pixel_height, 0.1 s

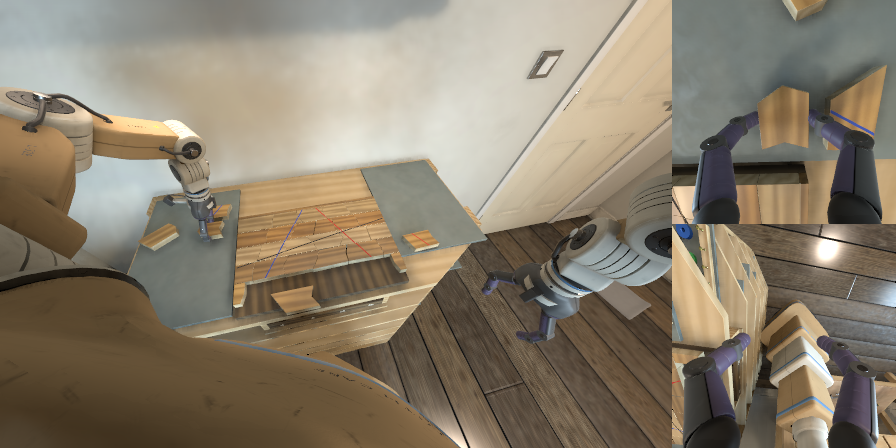R 352 478 153, -1 100 0, 33 0 -94, 79, tips 0 -48 146, 0 47 147. L -406 570 438, -20 98 -5, -22 0 98, 51, tips 0 34 146, 0 -34 146. Base. Camera 605, 0 78 63, 100 0 0

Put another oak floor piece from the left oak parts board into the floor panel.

R503310127i500500500 L209226052500500500485t500481495i500527492 B500500500
